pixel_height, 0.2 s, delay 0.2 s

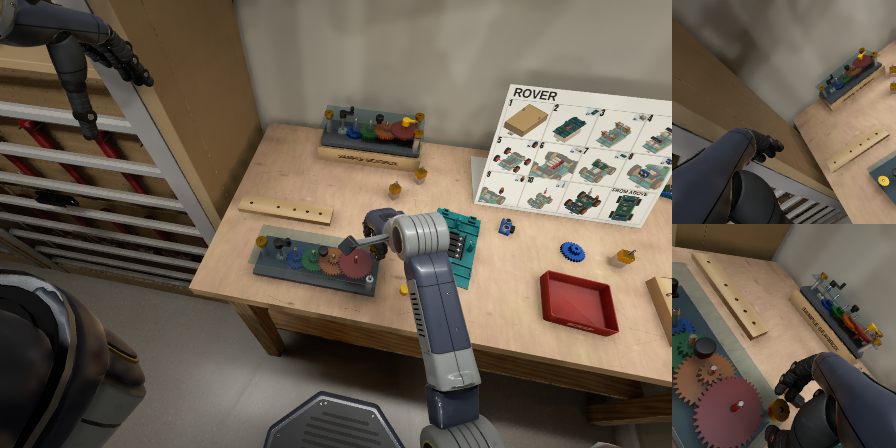R 87 603 361, 0 100 0, -20 1 98, 34, tips 15 22 124, 24 71 125, 6 71 125, -10 40 66, -22 39 60. L -286 251 371, 0 100 0, -21 0 -98, 96, tips 15 12 123, 21 -106 124, 4 -106 125, -13 -107 122, -28 -104 102. Base. Head 12 55. Camera 685, 0 82 57, 100 0 0

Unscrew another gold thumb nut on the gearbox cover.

R374244082500595500500t500500500i500499500m500499500r500500499l500500499 L117101434 B500500500 E500500
